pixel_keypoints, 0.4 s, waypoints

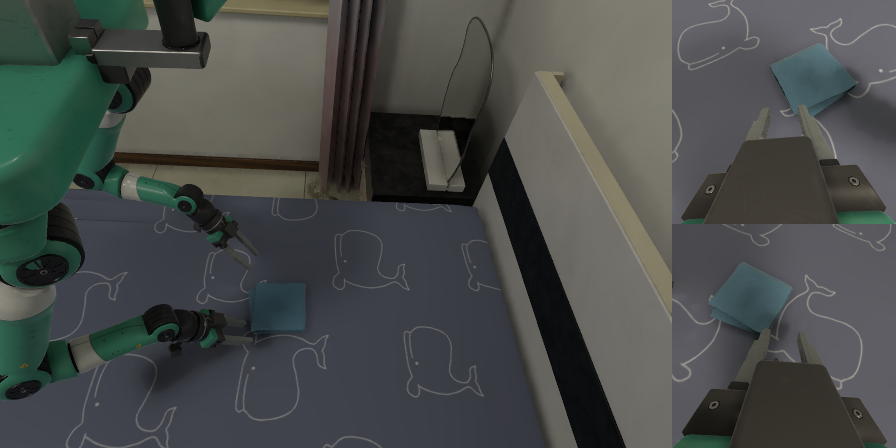R -232 273 1062, 53 28 80, 45 71 -54, 40. L -244 99 1204, 56 67 48, -33 72 -62, 40. Base. Camera 1321, 6 -63 -77

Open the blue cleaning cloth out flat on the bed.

R373661518 L387516515 B500500500
